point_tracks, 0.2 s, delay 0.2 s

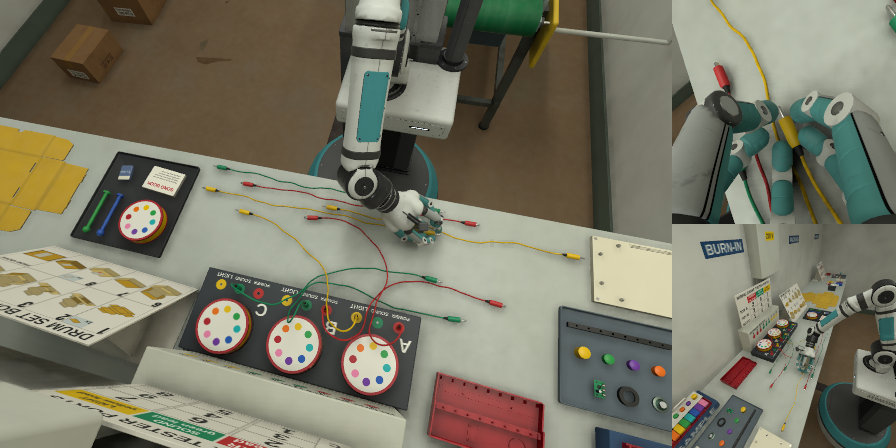R 225 14 845, 73 42 55, -64 13 76, 25, tips 0 -21 147, 21 -7 147, 13 16 147, -13 15 146, -20 -7 147. Base. Camera 819, -6 -39 -92
0: (396.8, 206.8, 0.779)
1: (435.9, 227.7, 0.828)
2: (420.3, 229.9, 0.862)
3: (0.000, -0.021, 0.147)
4: (0.021, -0.007, 0.147)
5: (0.013, 0.016, 0.147)
6: (-0.013, 0.015, 0.146)
7: (-0.020, -0.007, 0.147)
base: (0.000, 0.000, 0.000)

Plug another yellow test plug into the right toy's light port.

0: (397.1, 206.5, 0.779)
1: (432.7, 228.0, 0.834)
2: (424.1, 229.2, 0.853)
3: (0.000, -0.011, 0.143)
4: (0.007, -0.002, 0.141)
5: (0.004, 0.005, 0.141)
6: (-0.004, 0.005, 0.141)
7: (-0.007, -0.002, 0.141)
